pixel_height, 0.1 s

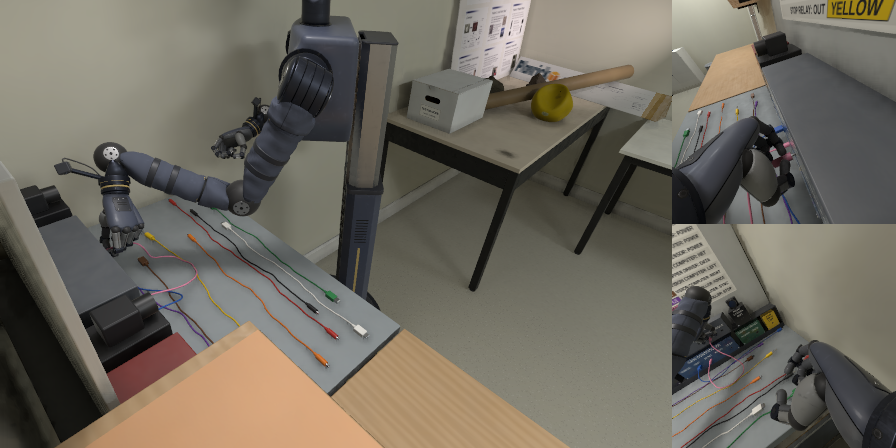R -312 625 1180, 4 50 -86, -100 0 -5, 13, tips 17 27 107, 17 67 108, 6 43 74, -10 40 66, -21 39 59. L -481 631 704, -28 91 -29, -72 0 70, 1, tips 18 -35 106, 19 -56 108, 7 -45 63, -11 -43 56, -22 -42 51. Base. Camera 786, 4 59 81, 100 -6 0

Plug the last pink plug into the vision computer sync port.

R227159161t500500500i500500500m500501499r500500500l500500500 L107254155500500500499t502489494i502510494m500500501r500500500l500500500 B500500500
